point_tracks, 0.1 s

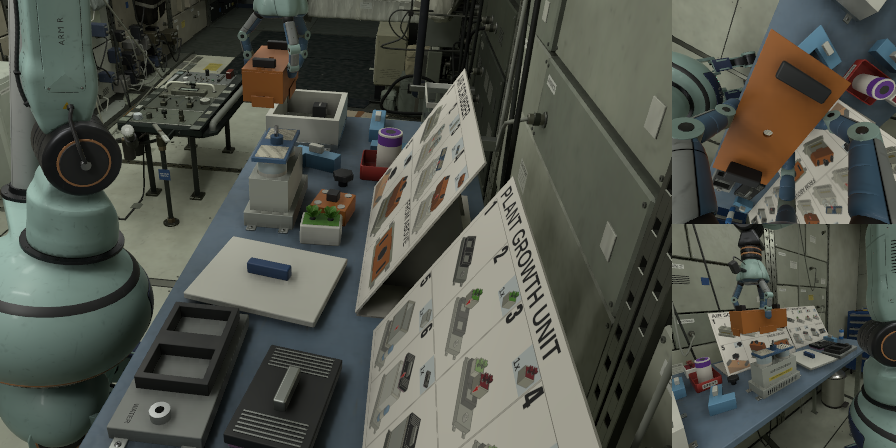R -100 -291 1095, -3 86 52, 99 9 -9, 73, tips 0 -59 146, 29 23 145, -29 23 145. Base. Camera 573, 3 -86 -51
0: (279.7, -4.8, 1.033)
1: (255.8, 62.5, 1.098)
2: (305.7, 65.9, 1.091)
3: (0.000, -0.059, 0.146)
4: (0.029, 0.023, 0.145)
5: (-0.029, 0.023, 0.145)
base: (0.000, 0.000, 0.000)

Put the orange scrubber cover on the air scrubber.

0: (283.0, 8.0, 1.004)
1: (262.3, 76.8, 1.068)
2: (305.4, 79.8, 1.061)
3: (0.000, -0.039, 0.146)
4: (0.022, 0.011, 0.143)
5: (-0.022, 0.010, 0.143)
